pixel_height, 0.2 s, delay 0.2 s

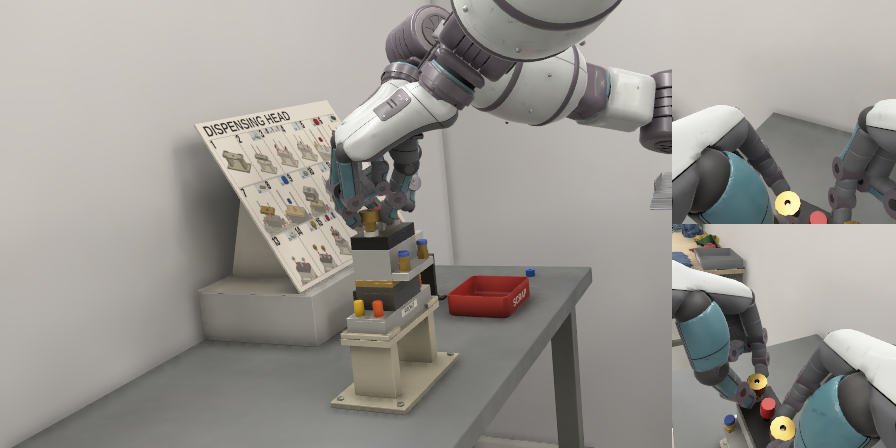R 48 172 1052, 13 91 -39, -95 1 -31, 9, tips 22 37 153, 24 78 154, 9 56 78. L 22 172 983, -13 91 40, 95 0 31, 10, tips 21 -37 153, 23 -79 154, 9 -55 80. Camera 404, -2 18 98, 99 11 0

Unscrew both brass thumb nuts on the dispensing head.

R389199231501540499502t500499500i500502500m500500500 L368211231500540500502t500501499i500499500m500500499
